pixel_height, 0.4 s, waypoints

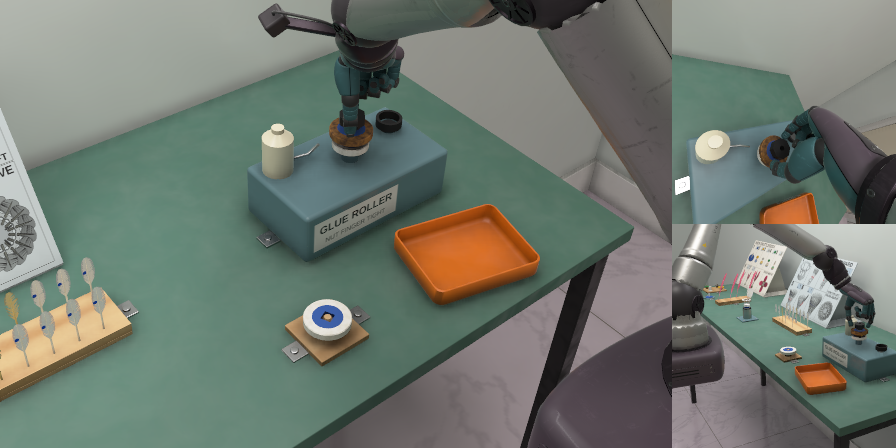R 46 646 935, 0 100 0, 10 0 100, 24, tips 15 20 124, 15 74 126, 6 44 74, -10 40 66, -21 39 59. Camera 791, 3 66 75, 100 -4 0

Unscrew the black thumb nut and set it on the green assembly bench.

R351113145500501500492t500505500i500493500m500500500r500500500l500500500
